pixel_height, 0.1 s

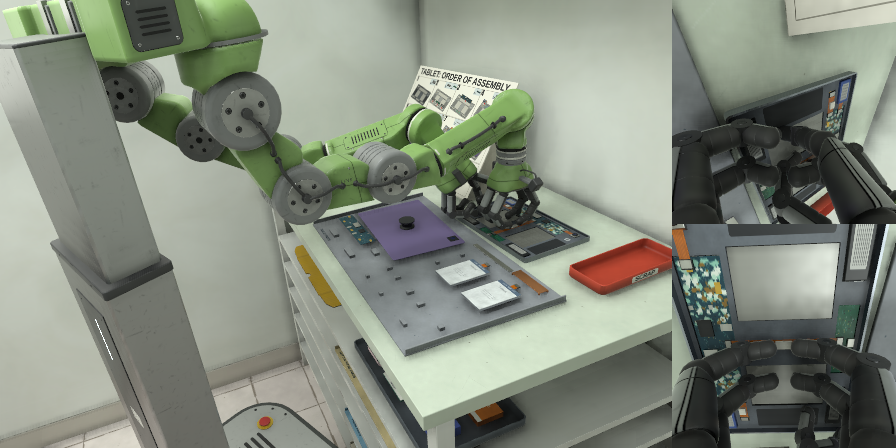R 320 536 973, 0 100 0, -93 0 -36, 12, tips 18 -14 131, 18 14 131, -18 14 131, -18 -13 131. L 269 522 1026, 51 86 -1, 85 -50 19, 0, tips 0 0 146, 18 -11 108, -18 -11 108, -18 11 108. Base. Camera 540, -6 45 89, 99 12 0

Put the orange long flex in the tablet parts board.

R508224003500500500493t500502500i500497500m500495500r500505500 L478217000500500503500t503505504i500500500m500500500r500500501 B500500500
